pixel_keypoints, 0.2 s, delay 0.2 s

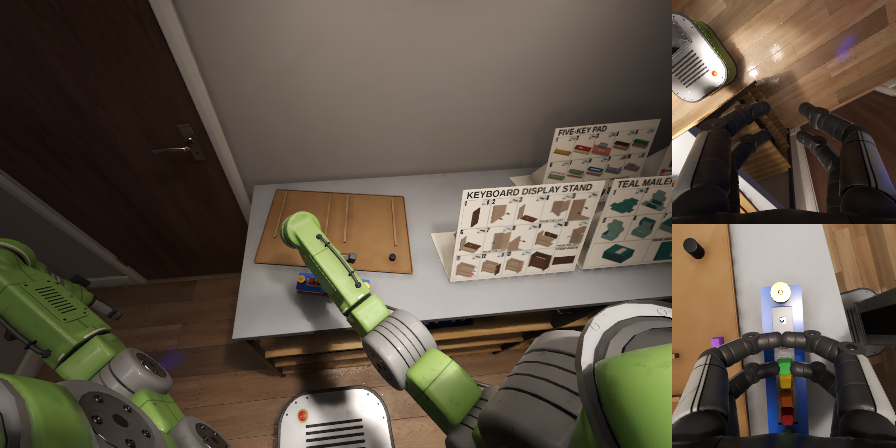R 18 169 754, 40 61 68, -15 78 -61, 0, tips 18 -8 130, 18 4 130, -18 14 130, -18 -13 131. L -563 223 618, 0 61 79, -89 -36 28, 31, tips 18 23 147, 18 -23 147, -18 -24 146, -18 23 146. Base. Head -6 52. Camera 764, 0 -61 -79

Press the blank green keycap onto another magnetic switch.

R488557512506582511505592512t500503498i500495497m500495498r500505497 L225608500260628501275645498t501500500i500500500m500500500r500500500 B500500500 E500500
